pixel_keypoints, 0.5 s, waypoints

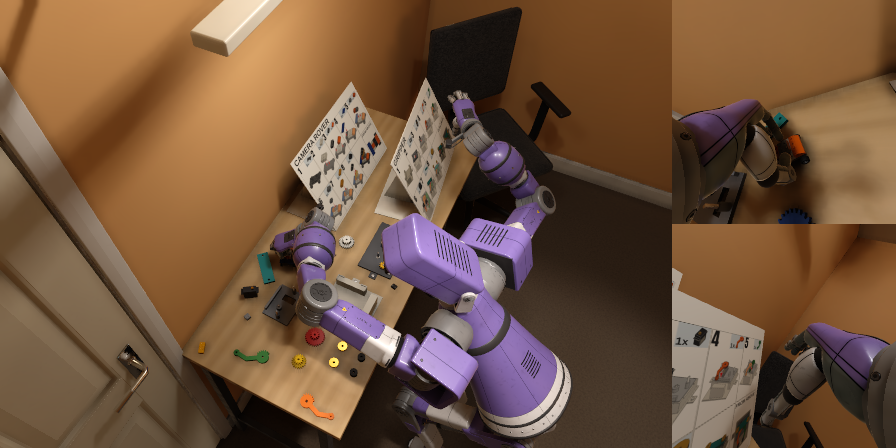R 388 -361 1789, -5 -8 100, -9 -99 -8, 96, tips 15 -12 123, 21 106 124, 4 106 125, -13 107 122. L -154 96 1739, 0 58 81, 100 0 0, 13, tips 17 -28 106, 18 -65 107, 7 -45 63, -10 -43 56. Base. Camera 1495, -2 -58 -82

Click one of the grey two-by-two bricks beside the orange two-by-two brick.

R626329500t500500500i500500500m500500500r500500500 L448509492455541493448541493t500499500i500499500m500502510r500503509 B500500500
